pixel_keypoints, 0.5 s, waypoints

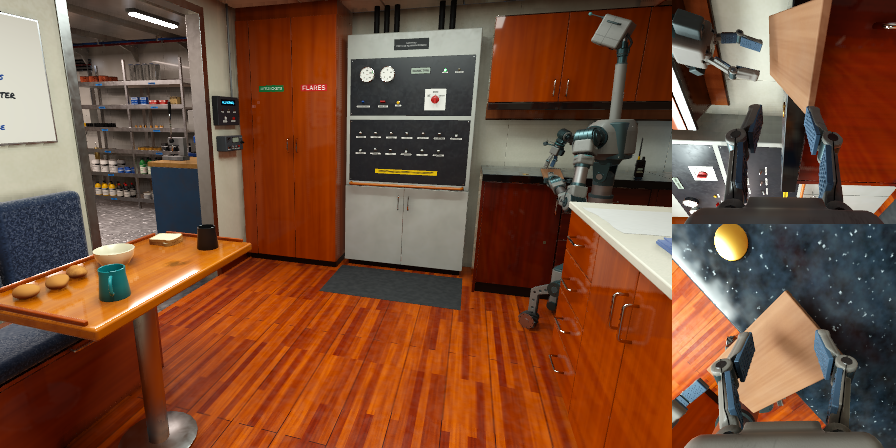R 1432 -393 2742, -19 84 51, 83 -14 54, 64. L 1356 -290 2591, 31 -24 92, 0 97 25, 45. Base. Camera 1270, 0 -97 -25

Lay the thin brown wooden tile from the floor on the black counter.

R716377500704402499711401499 L714434500 B500500500
